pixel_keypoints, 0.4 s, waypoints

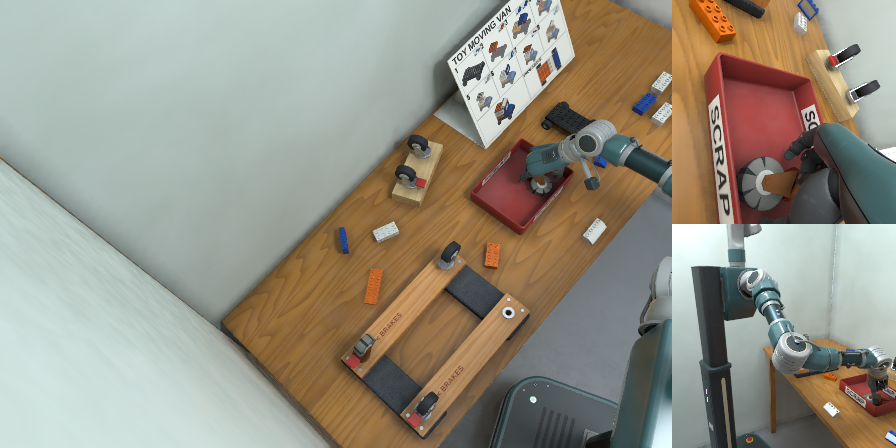R 539 -123 1508, 21 25 94, -98 10 19, 47, tips 15 4 124, 15 90 125, 6 43 73, -10 41 64, -22 39 57. Base. Camera 1413, -14 -42 -90

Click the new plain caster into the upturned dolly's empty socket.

R706386467713410470688415469t500498500i500502500m500500502r500500502l500500502 B500500500
